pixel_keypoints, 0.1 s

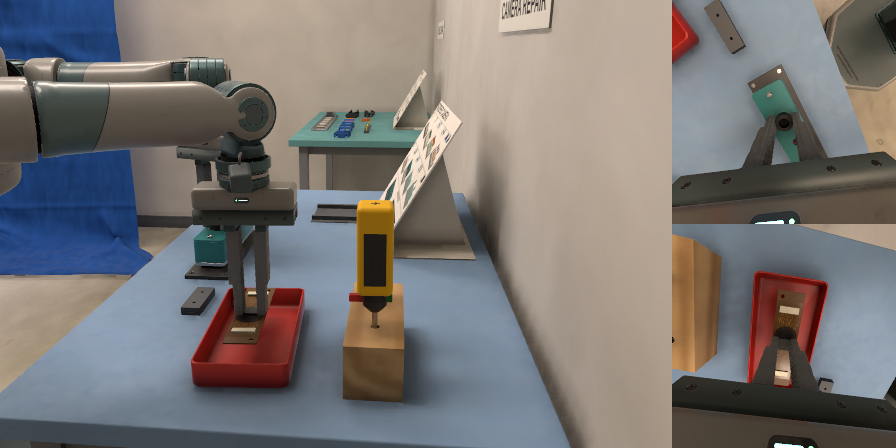R -116 108 795, 1 95 30, -100 -1 4, 19. L -223 -5 1097, 0 96 29, -90 -12 41, 28. Camera 402, 0 -96 -30

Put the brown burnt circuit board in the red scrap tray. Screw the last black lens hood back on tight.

R410491500422617500408617499 L377401502380494500383498503
